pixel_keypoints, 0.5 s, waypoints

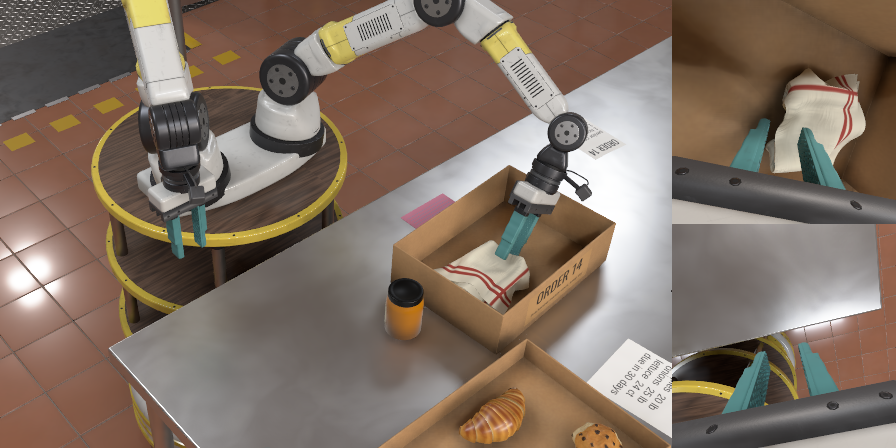R -265 36 1690, -1 76 65, -76 42 -50, 36. L 339 55 1849, -39 88 27, -59 -1 -81, 36. Camera 1281, 1 -76 -65

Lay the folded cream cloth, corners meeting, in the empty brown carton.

R347452500367518501339540499 L693421466664508478680501476
